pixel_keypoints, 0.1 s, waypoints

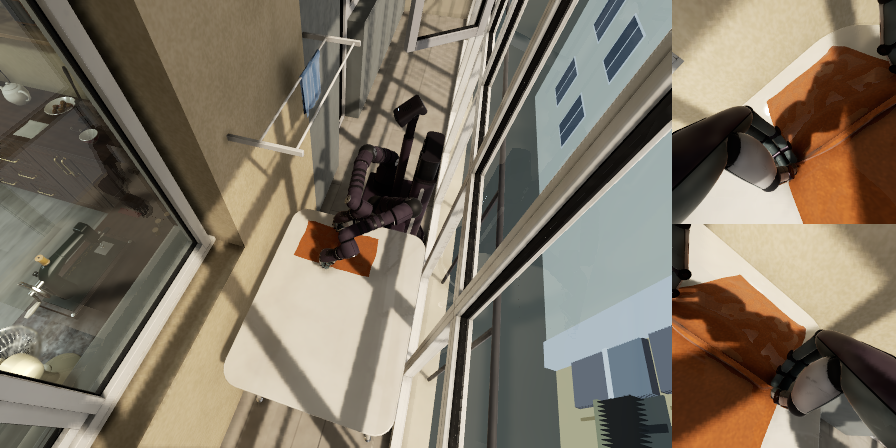R 28 37 1838, 0 57 82, -96 -22 16, 0, tips 15 34 140, 21 46 141, 4 46 141, -13 42 136, -27 45 121. L -33 201 1726, 0 57 82, 95 26 -18, 0, tips 15 -34 140, 21 -46 141, 4 -43 142, -12 -42 136, -27 -45 121. Camera 2304, 0 -56 -83

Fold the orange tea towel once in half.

R503485487505504488501503488t502519494i498489496m501495498r500500500l500501500 L490534486492553487489551487t502481494i498510496m500506497r500500500l500500500
